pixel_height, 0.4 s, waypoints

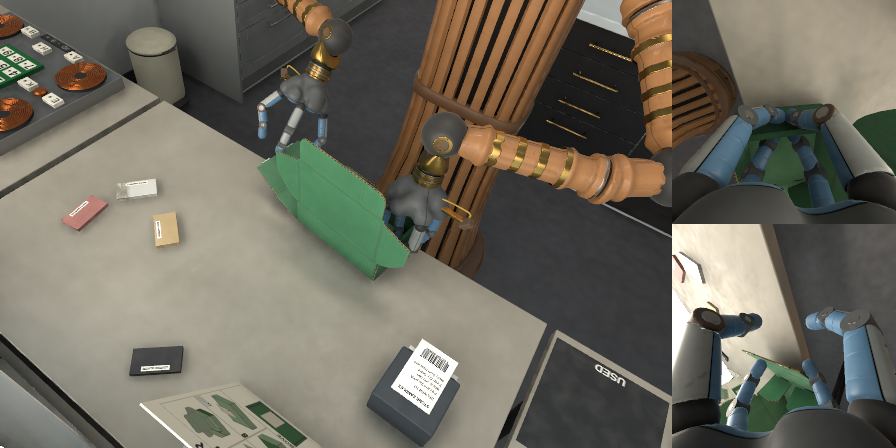R -56 807 904, -40 81 -44, 92 32 -24, 92, tips 0 -55 179, 55 0 179, 1 56 179, -55 0 179. L 221 813 609, -9 98 -15, 6 -15 -99, 9, tips 0 15 177, 13 2 177, -3 -14 177, -15 -2 176. Base. Camera 871, 7 78 63, 100 -10 0

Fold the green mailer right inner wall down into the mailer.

R289131114500500500498t500500500i500500500m499498499r500500500 L399244053500501500491t496478485i476484483m517526482r525517482 B500500500
